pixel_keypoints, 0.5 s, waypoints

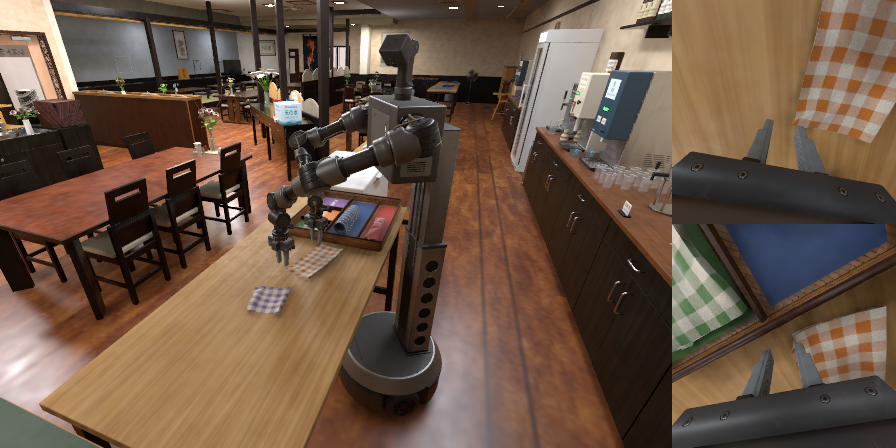R -95 73 1636, -1 89 45, 82 26 -51, 31. L -230 163 1451, 0 89 45, 82 26 -51, 31. Base. Camera 841, 0 -89 -45

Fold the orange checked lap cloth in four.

R478477485479506492482514482 L465498492473534505461534490 B500500500
